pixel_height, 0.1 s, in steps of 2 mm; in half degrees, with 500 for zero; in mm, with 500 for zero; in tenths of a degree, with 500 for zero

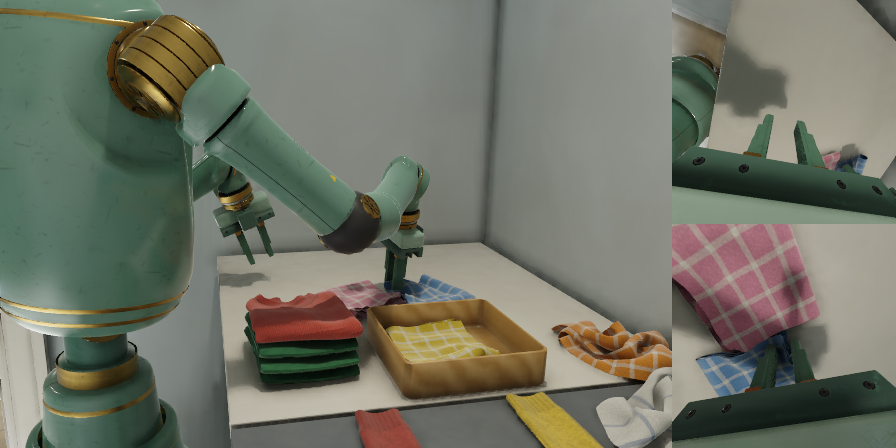R 117 393 1145, -6 99 14, -39 -15 91, 20. L -156 360 1213, 29 94 20, 89 -34 29, 30. Base. Camera 1222, 0 24 97, 100 -1 0

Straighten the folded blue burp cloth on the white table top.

R391278414500500500500 L259253431 B500500500
